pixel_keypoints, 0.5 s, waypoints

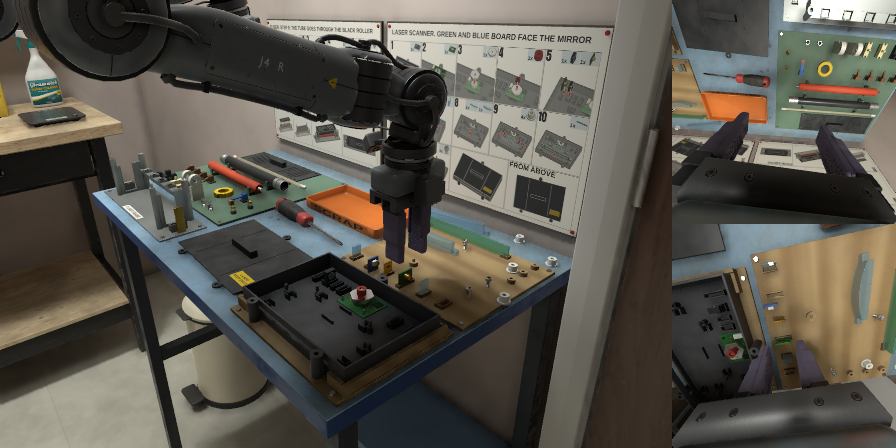R 99 33 705, 3 91 42, 78 -28 56, 34. L -158 -255 935, 20 85 50, -53 -34 78, 94. Base. Camera 385, -3 -91 -41

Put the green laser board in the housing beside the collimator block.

R571451520555577521583559516
